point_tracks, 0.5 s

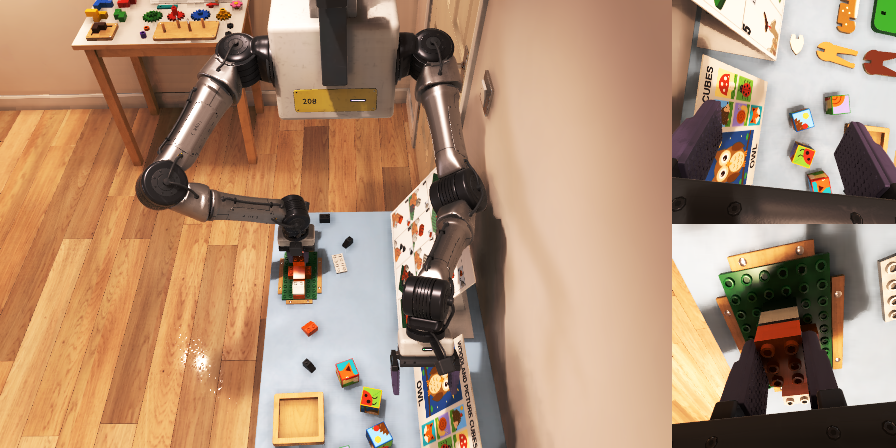R -103 85 1508, 2 64 77, 100 -2 -1, 30. L 164 297 1017, 2 96 28, -100 1 2, 94. Base. Camera 1285, -2 -64 -77
0: (294.3, 226.1, 1.416)
1: (288.6, 253.8, 1.509)
2: (306.8, 253.4, 1.508)
10: (424.7, 324.1, 0.984)
11: (392.3, 383.0, 1.018)
12: (453.7, 382.5, 1.016)
base: (0.000, 0.000, 0.000)

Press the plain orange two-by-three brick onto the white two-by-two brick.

0: (294.3, 227.7, 1.425)
1: (294.1, 254.9, 1.518)
2: (301.6, 254.7, 1.518)
10: (424.7, 324.0, 0.985)
11: (392.3, 382.9, 1.019)
12: (453.7, 382.4, 1.017)
